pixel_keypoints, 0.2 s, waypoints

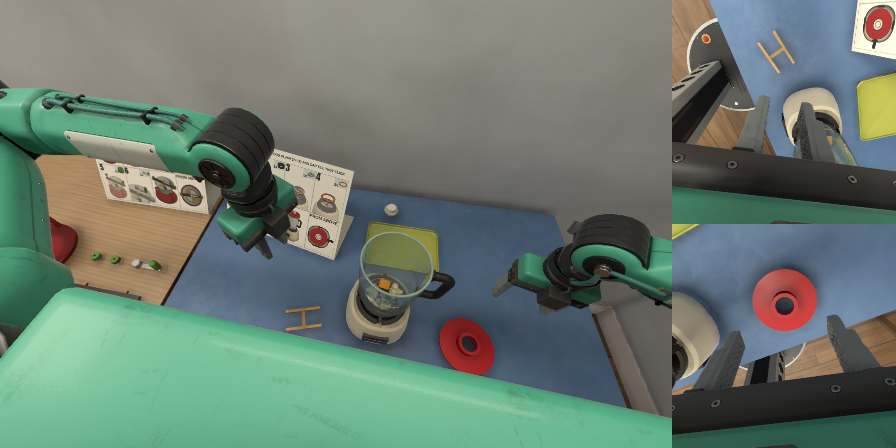R 374 152 527, 0 58 82, 91 33 -24, 79. L -111 37 467, 2 58 82, 60 -66 46, 28. Base. Head 12 54. Camera 1569, 0 -58 -82

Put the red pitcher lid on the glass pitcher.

R688627630634637606680665610 L420464500 B500501500 E501500
